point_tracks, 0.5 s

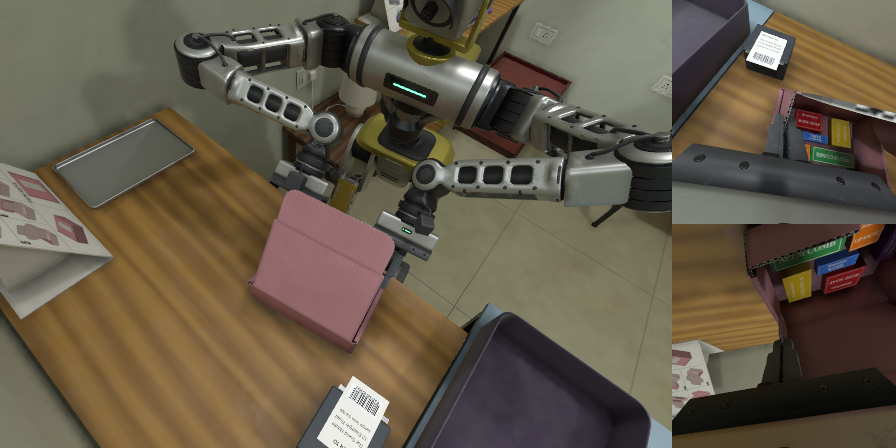R -106 6 672, -43 89 17, 86 46 -23, 2. L 85 105 628, -42 89 17, -88 -44 17, 5. Base. Camera 1500, 11 -57 -82
0: (306.7, 171.4, 0.651)
1: (277.8, 223.4, 0.674)
2: (286.6, 228.3, 0.669)
10: (409.3, 222.0, 0.608)
11: (374.5, 276.0, 0.630)
12: (386.3, 282.1, 0.626)
base: (0.000, 0.000, 0.000)

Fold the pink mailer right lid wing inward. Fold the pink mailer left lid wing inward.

0: (306.5, 171.7, 0.650)
1: (278.0, 223.9, 0.675)
2: (286.3, 228.6, 0.670)
10: (411.4, 217.2, 0.604)
11: (370.6, 268.1, 0.632)
12: (394.6, 280.5, 0.623)
